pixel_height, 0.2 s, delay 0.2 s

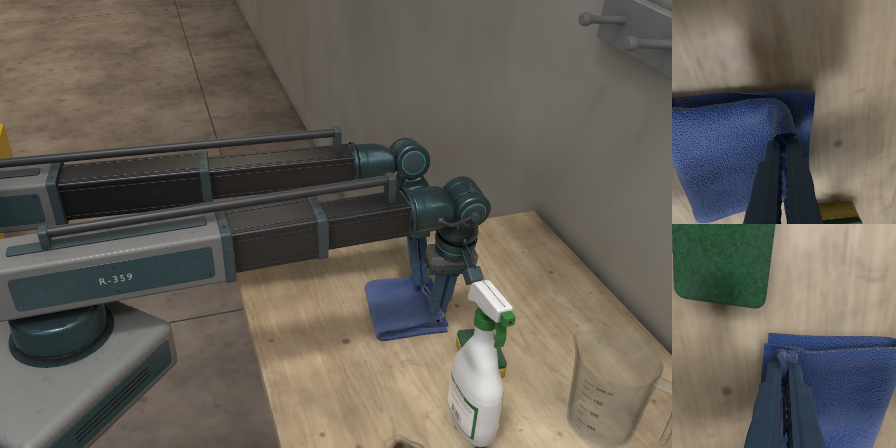R 180 837 977, -10 99 8, -98 -8 -16, 4. L 155 831 1056, 13 97 -22, 98 -8 19, 3. Camera 880, 0 56 83, 100 1 0

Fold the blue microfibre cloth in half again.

R437307041497500495496 L420278046504500502498
